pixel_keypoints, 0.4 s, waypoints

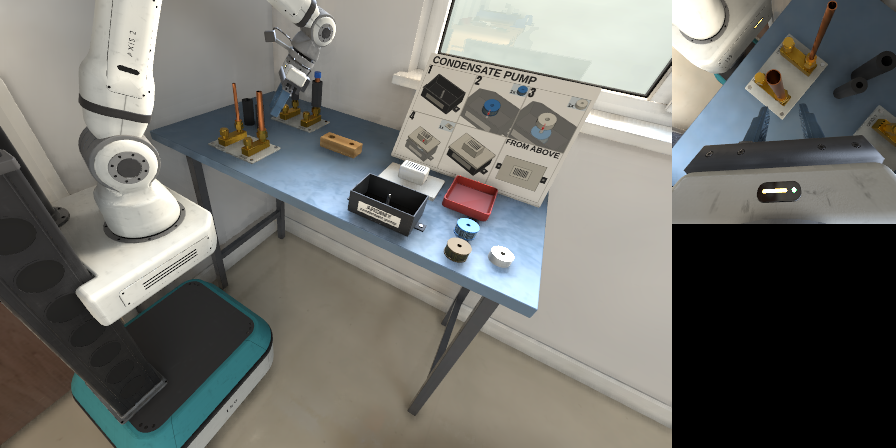R -167 -317 822, -56 70 45, -22 -65 73, 42. Camera 1222, 9 -76 -64

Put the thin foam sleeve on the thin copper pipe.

R446233521442309535433298523
